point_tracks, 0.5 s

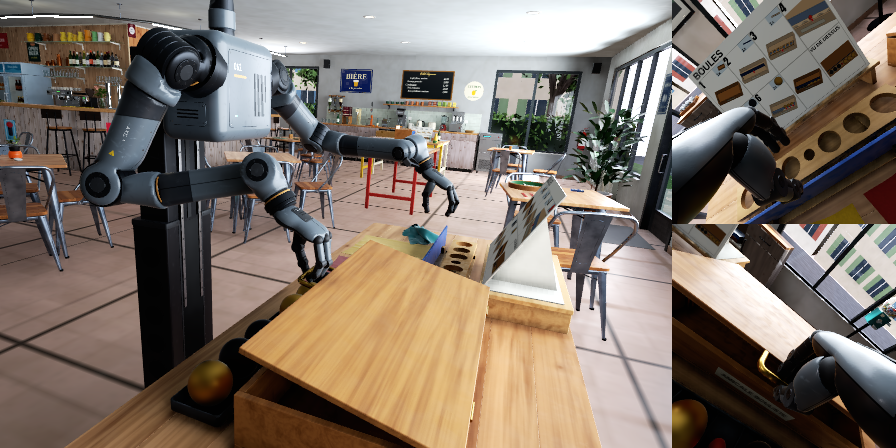R -51 94 860, -4 97 25, 93 13 -35, 2, tips 17 38 123, 24 56 125, 6 57 124, -14 59 121. L 329 -45 1374, -5 96 26, -92 -15 36, 50, tips 17 -14 123, 27 -80 125, 6 -80 125, -16 -81 121. Base. Camera 495, 6 -96 -26
0: (311.5, 211.8, 0.830)
1: (305.1, 268.7, 0.864)
2: (315.0, 270.5, 0.856)
3: (0.017, 0.038, 0.123)
4: (0.024, 0.056, 0.125)
5: (0.006, 0.057, 0.124)
6: (-0.014, 0.059, 0.121)
10: (441.2, 172.2, 1.343)
11: (426.0, 207.6, 1.386)
12: (447.8, 210.6, 1.361)
13: (0.017, -0.014, 0.123)
14: (0.027, -0.080, 0.125)
15: (0.006, -0.080, 0.125)
16: (-0.016, -0.081, 0.121)
base: (0.000, 0.000, 0.000)

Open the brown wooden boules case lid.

0: (324.7, 177.0, 0.803)
1: (317.1, 237.0, 0.837)
2: (326.4, 238.6, 0.830)
3: (0.019, 0.052, 0.117)
4: (0.023, 0.045, 0.120)
5: (0.006, 0.052, 0.122)
6: (-0.014, 0.056, 0.120)
10: (441.1, 172.1, 1.343)
11: (425.9, 207.6, 1.387)
12: (447.7, 210.6, 1.362)
13: (0.017, -0.013, 0.123)
14: (0.026, -0.079, 0.125)
